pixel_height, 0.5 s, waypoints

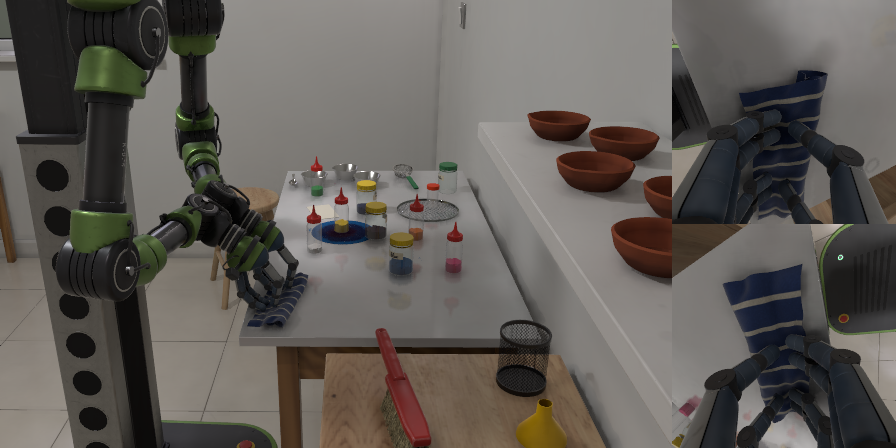R -153 709 1332, 33 94 1, -92 32 24, 7, tips 0 -13 146, 12 10 146, -12 12 147. L -128 708 1416, 32 95 0, 92 -32 -23, 7, tips 0 13 145, 12 -12 147, -12 -11 146. Base. Camera 728, 0 37 93, 100 1 0

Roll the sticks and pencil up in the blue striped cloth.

R267302016500500500509i500516505m500502500 L281283017500500500504t500500500i500500500m500491503 B500500500
